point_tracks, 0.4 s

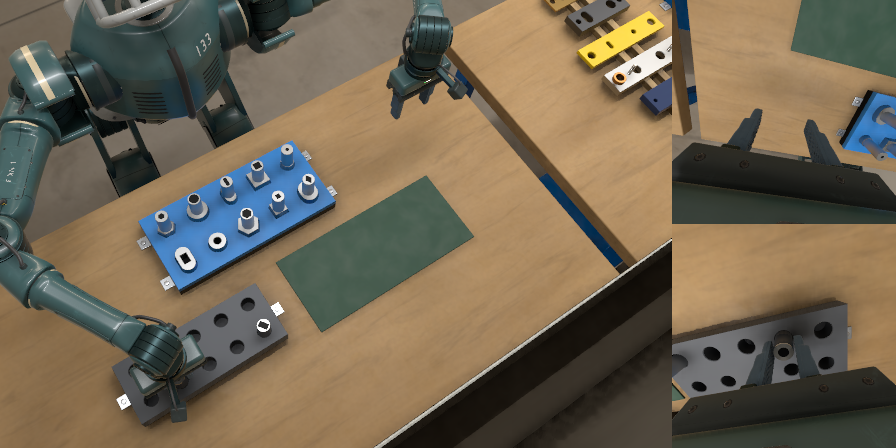R -279 271 1168, -6 41 91, -83 48 -27, 28. L 148 -238 1320, -7 41 91, -83 48 -28, 60. Base. Camera 1253, 6 -41 -91
0: (165.6, 362.0, 1.059)
1: (189.2, 369.4, 1.175)
2: (164.7, 384.2, 1.162)
10: (420.3, 66.1, 1.211)
11: (392.9, 112.2, 1.309)
12: (425.0, 95.1, 1.331)
base: (0.000, 0.000, 0.000)

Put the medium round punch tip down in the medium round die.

0: (165.2, 361.4, 1.055)
1: (181.8, 373.2, 1.167)
2: (171.5, 379.4, 1.162)
10: (420.2, 66.2, 1.211)
11: (392.8, 112.3, 1.309)
12: (424.9, 95.2, 1.331)
